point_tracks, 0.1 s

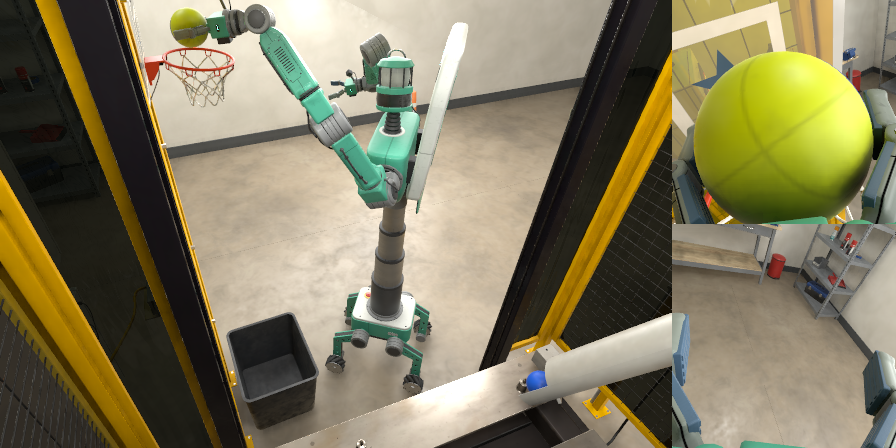R -31 -655 2135, -97 11 22, 8 -72 69, 116. L -417 -533 1192, -99 5 14, 7 -63 78, 103. Base. Camera 1591, 0 -78 -63
0: (352.7, 85.0, 2.109)
1: (327.4, 96.5, 2.088)
2: (329.9, 82.4, 2.182)
10: (224.5, 22.9, 1.175)
11: (190.0, 22.0, 1.239)
12: (174.5, 34.7, 1.144)
base: (0.000, 0.000, 0.000)

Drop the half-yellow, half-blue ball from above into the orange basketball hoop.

0: (352.7, 85.0, 2.108)
1: (327.4, 96.5, 2.088)
2: (329.9, 82.4, 2.182)
10: (223.4, 30.6, 1.183)
11: (189.2, 31.3, 1.246)
12: (175.1, 43.7, 1.159)
